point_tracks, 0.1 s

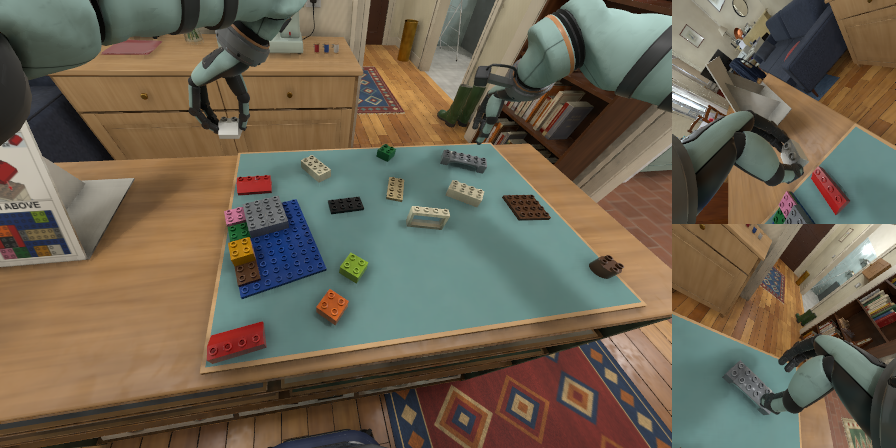R 297 -191 502, -5 64 77, 30 -72 62, 44, tips 13 11 104, 18 68 105, 4 67 105. L -176 -165 399, -5 64 77, 100 -2 8, 27, tips 12 -19 104, 18 -58 106, 3 -59 105. Base. Head -9 32. Camera 346, 5 -63 -77
0: (514.9, 64.2, 0.410)
1: (480.0, 138.3, 0.482)
2: (477.9, 123.1, 0.522)
3: (0.013, 0.011, 0.104)
4: (0.018, 0.068, 0.105)
5: (0.004, 0.067, 0.105)
10: (199.9, 31.2, 0.307)
11: (242.2, 122.4, 0.401)
12: (212.7, 122.1, 0.397)
13: (0.012, -0.019, 0.104)
14: (0.018, -0.058, 0.106)
15: (0.003, -0.059, 0.105)
base: (0.000, 0.000, 0.000)
head: (-0.149, 0.551)

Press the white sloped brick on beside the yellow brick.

0: (518.5, 63.9, 0.407)
1: (482.5, 138.6, 0.479)
2: (480.3, 123.1, 0.520)
10: (200.7, 28.7, 0.302)
11: (238.8, 121.3, 0.396)
12: (218.2, 121.1, 0.393)
13: (0.013, -0.032, 0.101)
14: (0.017, -0.048, 0.103)
15: (0.004, -0.055, 0.104)
base: (-0.022, -0.032, 0.035)
